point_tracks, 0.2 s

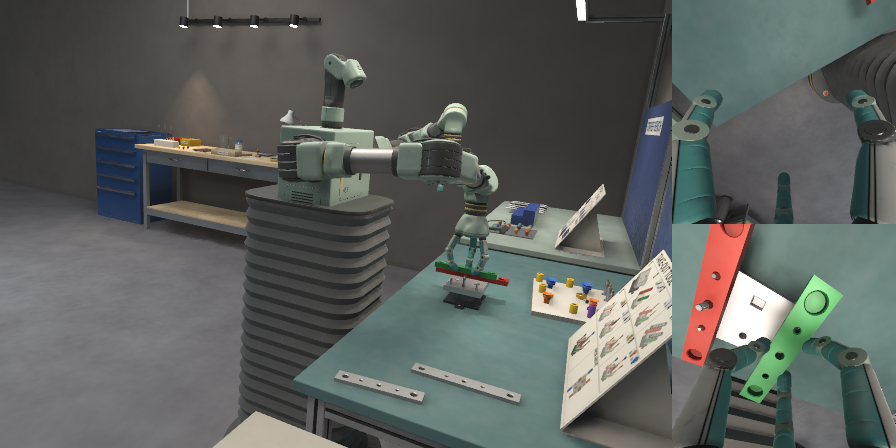R 364 119 1368, -11 98 17, -45 11 -89, 42, tips 0 -26 150, 25 17 147, -27 16 147. L 389 -135 1732, -7 97 23, -45 17 -88, 142, tips 0 82 147, 71 -41 147, -71 -41 147. Base. Camera 513, 7 -97 -23
0: (472.2, 223.6, 1.347)
1: (467.9, 263.8, 1.396)
2: (463.2, 268.0, 1.341)
3: (0.000, -0.026, 0.150)
4: (0.025, 0.017, 0.147)
5: (-0.027, 0.016, 0.147)
10: (449.6, 150.6, 1.705)
11: (439.3, 187.4, 1.661)
12: (450.9, 182.5, 1.804)
13: (0.000, 0.082, 0.147)
14: (0.071, -0.041, 0.147)
15: (-0.071, -0.041, 0.147)
base: (0.000, 0.000, 0.000)

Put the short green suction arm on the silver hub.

0: (471.1, 224.7, 1.343)
1: (467.0, 264.9, 1.388)
2: (463.3, 268.7, 1.346)
3: (0.000, -0.005, 0.142)
4: (0.018, 0.002, 0.142)
5: (-0.020, 0.002, 0.142)
10: (449.6, 150.6, 1.705)
11: (439.3, 187.4, 1.661)
12: (450.8, 182.5, 1.803)
